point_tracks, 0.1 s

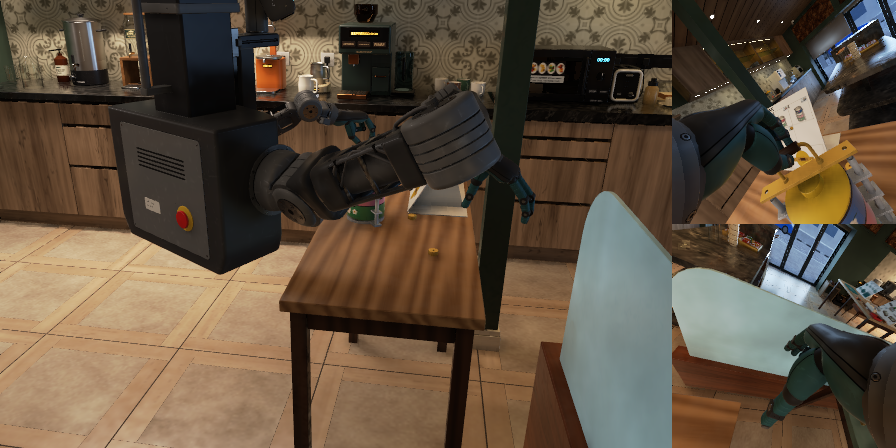R 313 -33 1103, 5 87 50, 90 18 -39, 96, tips 15 -12 123, 21 106 124, 4 106 125, -13 107 122. L 94 -247 1706, 43 74 51, -80 57 -15, 11, tips 15 -33 124, 24 -59 125, 6 -59 125, -10 -44 56. Base. Camera 1438, 0 -93 -38
0: (500.7, 149.6, 1.043)
1: (465.2, 201.7, 1.125)
2: (525.1, 211.4, 1.080)
3: (0.015, -0.012, 0.123)
4: (0.021, 0.106, 0.124)
5: (0.004, 0.106, 0.125)
6: (-0.013, 0.107, 0.122)
10: (349.3, 108.2, 1.645)
11: (361.9, 144.5, 1.704)
12: (370.0, 138.9, 1.709)
13: (0.015, -0.033, 0.124)
14: (0.024, -0.059, 0.125)
15: (0.006, -0.059, 0.125)
16: (-0.010, -0.044, 0.056)
base: (0.000, 0.000, 0.000)

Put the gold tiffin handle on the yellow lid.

0: (500.7, 149.5, 1.043)
1: (465.2, 201.6, 1.125)
2: (525.1, 211.3, 1.080)
10: (349.4, 109.0, 1.646)
11: (363.3, 144.1, 1.706)
12: (368.6, 140.5, 1.709)
13: (0.017, -0.048, 0.119)
14: (0.023, -0.051, 0.123)
15: (0.005, -0.052, 0.122)
